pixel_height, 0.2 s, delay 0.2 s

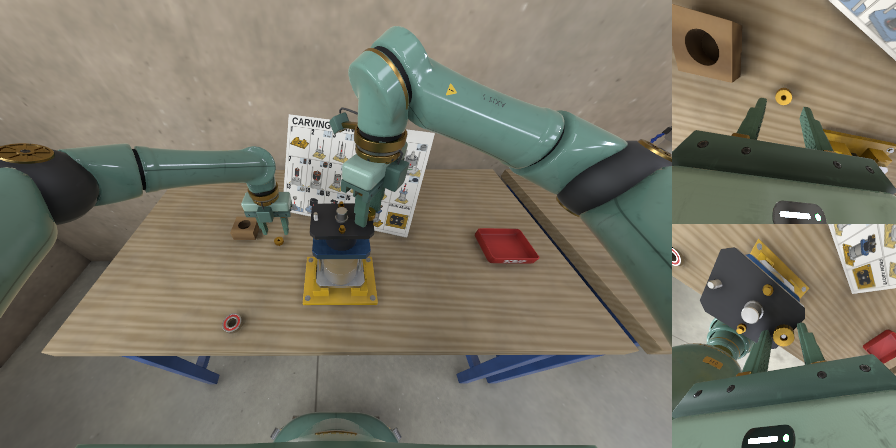R 59 288 288, 0 100 -1, 61 1 80, 37. L -170 482 410, 0 100 -1, 100 0 1, 48. Base. Head 0 48. Camera 545, 0 74 67, 100 0 0

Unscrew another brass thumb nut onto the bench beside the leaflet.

R367211257500492500463 L275229064 B500500500
